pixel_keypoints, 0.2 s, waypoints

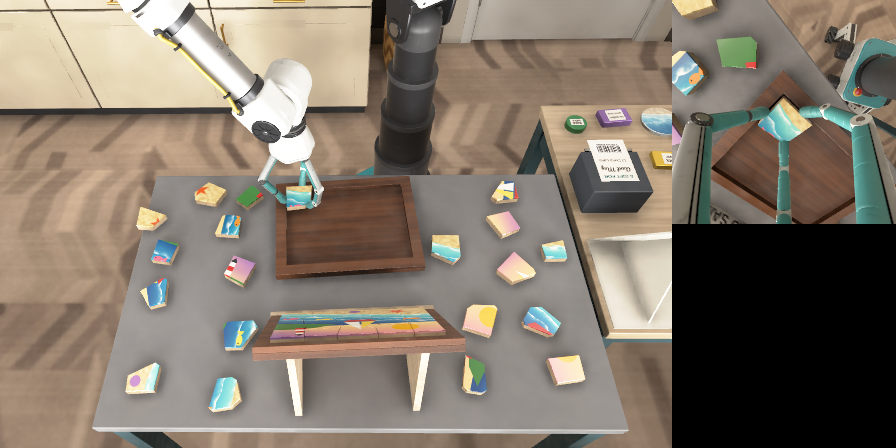R -80 -60 1100, 1 56 83, 95 -26 16, 48, tips 0 -30 199, 26 16 199, -27 16 199. Base. Camera 1734, -2 -56 -83

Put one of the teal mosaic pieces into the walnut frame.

R457403504449463505473453503t500506499i489495497m512495497 B500500500
